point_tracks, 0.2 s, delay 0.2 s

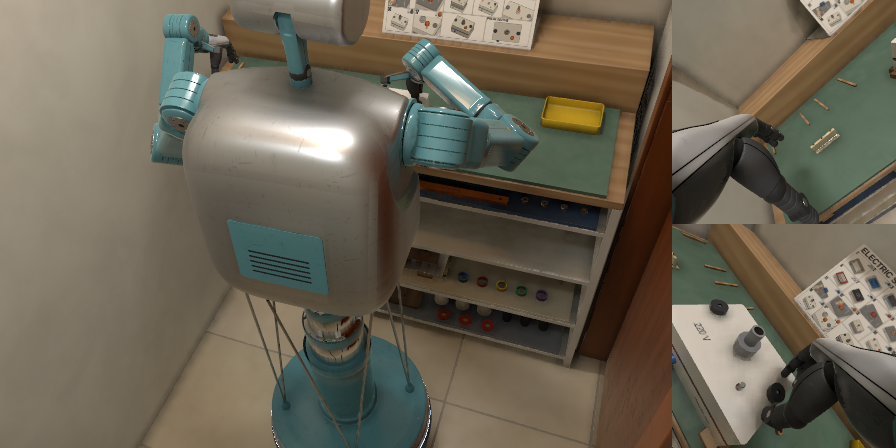R 204 -316 1654, 11 66 74, 7 -75 66, 32, tips 15 15 124, 15 81 125, 6 43 75. L -298 -408 1734, 10 66 74, -32 73 -60, 96, tips 15 12 123, 21 -106 124, 4 -106 125. Base. Camera 1984, -10 -66 -74
0: (413.9, 59.7, 1.565)
1: (414.7, 105.9, 1.637)
2: (414.4, 93.2, 1.671)
3: (0.015, 0.015, 0.124)
4: (0.015, 0.081, 0.125)
5: (0.006, 0.043, 0.075)
10: (213.1, 31.7, 1.645)
11: (214.6, 84.0, 1.699)
12: (233.0, 58.5, 1.769)
13: (0.015, 0.012, 0.123)
14: (0.021, -0.106, 0.124)
15: (0.004, -0.106, 0.125)
base: (0.000, 0.000, 0.000)

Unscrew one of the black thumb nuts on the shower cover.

0: (413.8, 61.9, 1.569)
1: (414.5, 106.4, 1.645)
2: (414.3, 96.5, 1.672)
3: (0.016, 0.025, 0.123)
4: (0.016, 0.068, 0.124)
5: (0.006, 0.043, 0.072)
10: (213.2, 31.6, 1.645)
11: (214.7, 84.0, 1.700)
12: (233.0, 58.5, 1.770)
